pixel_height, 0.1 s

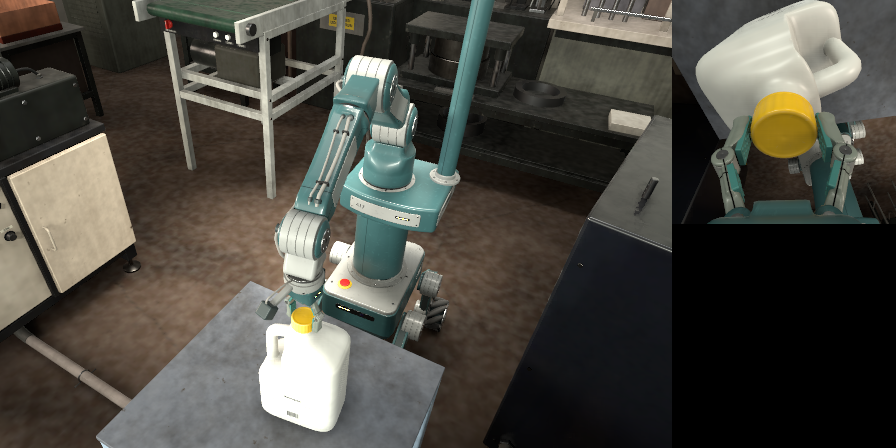R -31 666 574, 0 100 0, -81 0 58, 47. Camera 935, 3 61 79, 100 -4 0

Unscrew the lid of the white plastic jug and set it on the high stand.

R303317273500501500490
